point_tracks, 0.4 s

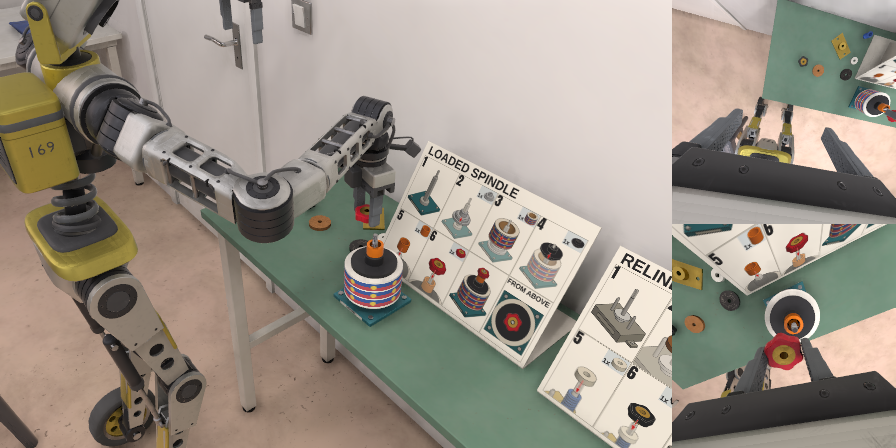R 61 -22 1188, -1 81 59, 47 52 -71, 47. L -203 -419 1307, 0 81 58, 63 45 -63, 110. Base. Camera 893, 0 -81 -58
0: (368.5, 158.6, 1.117)
1: (357.4, 203.3, 1.212)
2: (374.6, 220.6, 1.165)
10: (236.0, -29.3, 1.237)
11: (257.8, 37.1, 1.266)
12: (225.6, 22.0, 1.348)
base: (0.000, 0.000, 0.000)

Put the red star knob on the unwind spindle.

0: (377.7, 171.7, 1.119)
1: (367.8, 217.0, 1.210)
2: (382.2, 232.0, 1.169)
10: (236.0, -29.3, 1.237)
11: (257.7, 37.1, 1.266)
12: (225.6, 22.0, 1.348)
